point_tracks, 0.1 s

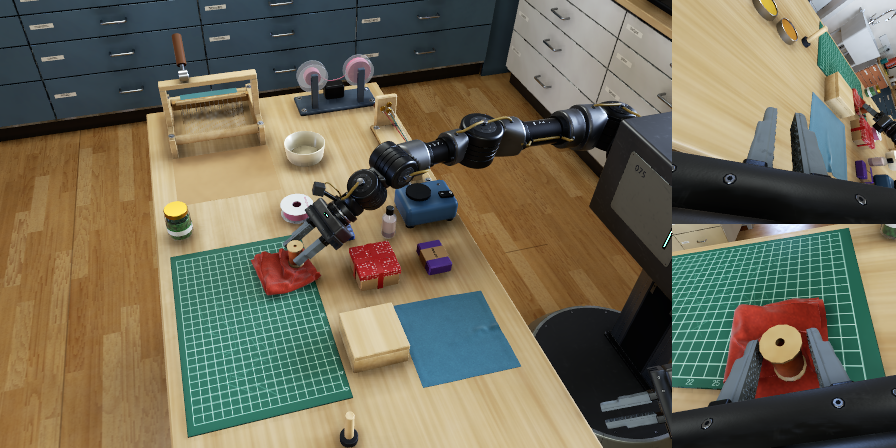R -91 60 1337, -76 64 7, -45 -61 65, 45. L 440 305 975, -90 29 32, -25 -95 16, 16. Camera 1816, 0 -73 -68
0: (335.4, 215.2, 1.329)
1: (299.9, 260.2, 1.316)
2: (287.7, 241.1, 1.359)
10: (691.9, 398.5, 0.937)
11: (606.6, 402.4, 0.978)
12: (613.9, 424.9, 0.972)

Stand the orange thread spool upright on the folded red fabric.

0: (335.4, 215.3, 1.328)
1: (300.9, 261.8, 1.313)
2: (286.9, 240.0, 1.362)
10: (691.8, 398.4, 0.937)
11: (606.5, 402.3, 0.978)
12: (613.8, 424.7, 0.972)
